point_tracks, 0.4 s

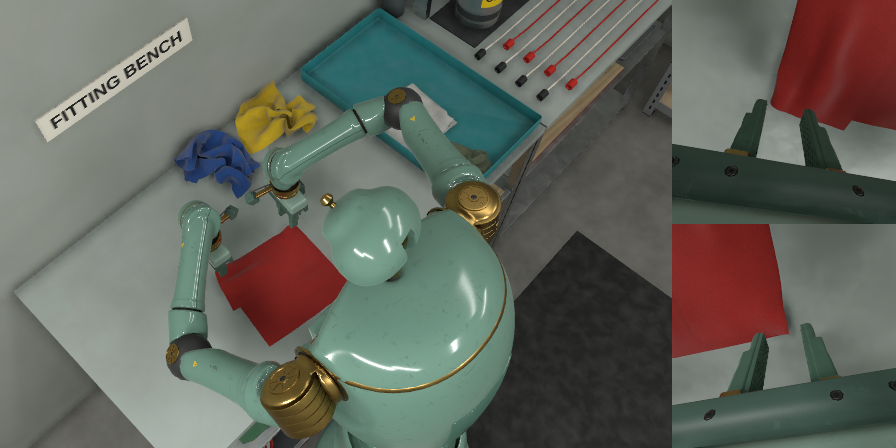R -119 -18 1748, -1 54 84, -62 -66 41, 34. L -281 97 1683, 4 50 87, 63 66 -41, 35. Base. Camera 2330, 1 -49 -87
0: (284.5, 187.7, 1.647)
1: (293.6, 223.0, 1.737)
2: (280.5, 208.5, 1.760)
10: (206.6, 239.8, 1.579)
11: (223.4, 271.9, 1.671)
12: (210.3, 256.2, 1.694)
base: (0.000, 0.000, 0.000)

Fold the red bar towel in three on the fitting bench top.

0: (291.0, 176.4, 1.587)
1: (300.2, 212.6, 1.680)
2: (284.3, 197.1, 1.701)
10: (210.2, 236.9, 1.508)
11: (227.2, 269.2, 1.603)
12: (212.0, 252.8, 1.624)
